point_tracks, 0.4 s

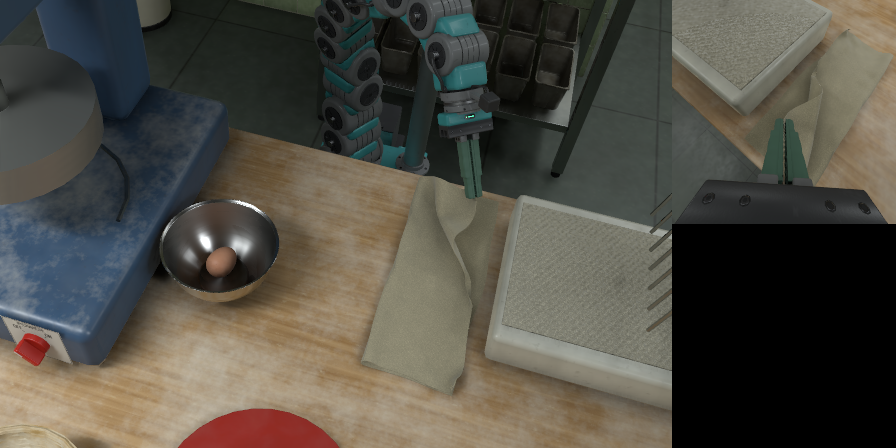R 234 -57 1262, 16 96 23, -95 21 -23, 2. Camera 1878, 5 -63 -77
0: (464.1, 119.5, 1.235)
1: (478.3, 188.2, 1.265)
2: (466.5, 190.8, 1.260)

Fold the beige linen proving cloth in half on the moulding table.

0: (474.5, 130.4, 1.282)
1: (493.8, 195.3, 1.307)
2: (484.2, 198.5, 1.301)
